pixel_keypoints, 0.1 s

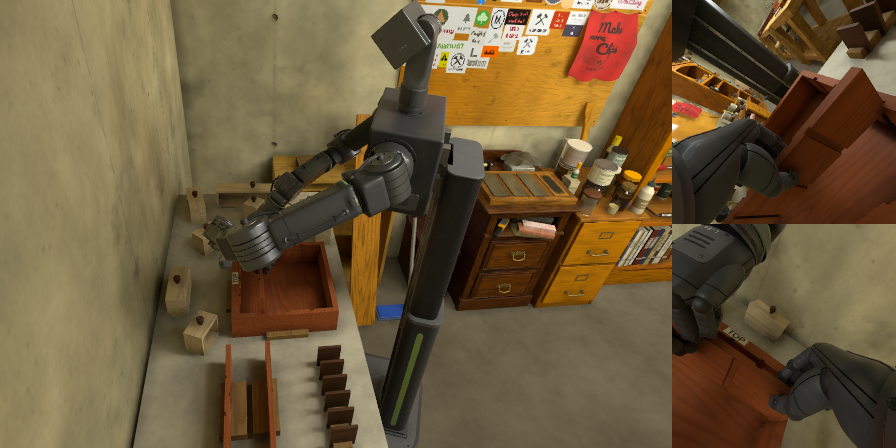R -243 51 1430, -5 87 48, -98 4 -17, 7, tips 13 27 104, 20 46 106, 6 47 105, -9 36 47, -18 35 43. L -217 136 1340, -7 65 76, -99 6 -14, 7, tips 13 -27 104, 21 -46 106, 5 -46 105, -8 -36 47, -18 -35 43. Base. Camera 1068, 9 -79 -61

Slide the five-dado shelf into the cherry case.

R421480508425530508419530509t501516495i498490496m499494497r500500500l500500500 L424539509423576509429575508t501483494i497510496m500509496r500501501l500500500 B500500500
